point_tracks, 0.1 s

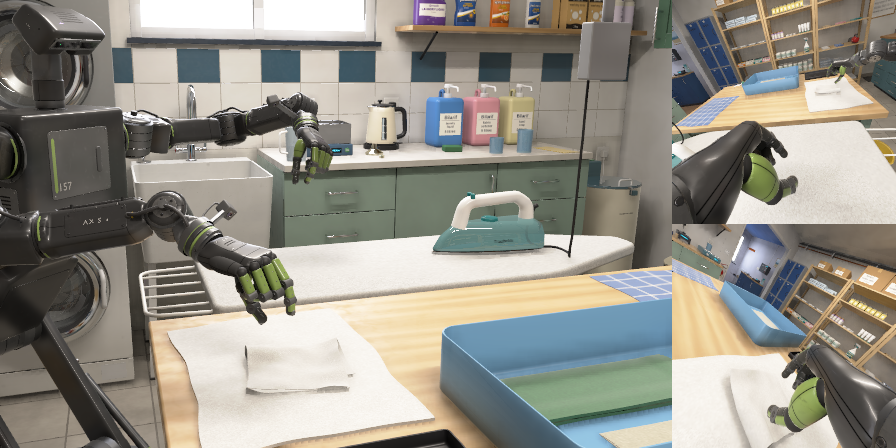R -93 132 1017, 40 91 8, 76 -28 -58, 28, tips 15 17 125, 15 76 125, 7 43 74, -10 40 66, -21 39 59. L -81 -108 1593, -26 95 -16, -65 -5 76, 17, tips 15 -24 124, 15 -69 125, 6 -43 74, -10 -40 66, -21 -39 60. Camera 462, 1 -97 -24
0: (240.6, 237.9, 1.007)
1: (262.6, 313.4, 1.031)
2: (285.0, 306.8, 1.003)
3: (0.015, 0.017, 0.125)
4: (0.015, 0.076, 0.125)
5: (0.007, 0.043, 0.074)
6: (-0.010, 0.040, 0.066)
7: (-0.021, 0.039, 0.059)
10: (314.3, 130.2, 1.612)
11: (296.2, 177.4, 1.607)
12: (305.7, 177.4, 1.579)
13: (0.015, -0.024, 0.124)
14: (0.015, -0.069, 0.125)
15: (0.006, -0.043, 0.074)
16: (-0.010, -0.040, 0.066)
17: (-0.021, -0.039, 0.060)

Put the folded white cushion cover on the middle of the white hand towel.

0: (244.5, 238.8, 1.012)
1: (264.7, 313.6, 1.039)
2: (284.8, 309.8, 1.006)
7: (-0.022, 0.039, 0.060)
10: (314.4, 130.2, 1.613)
11: (296.2, 177.4, 1.608)
12: (305.8, 177.4, 1.579)
14: (0.015, -0.070, 0.125)
16: (-0.010, -0.041, 0.065)
17: (-0.021, -0.039, 0.059)
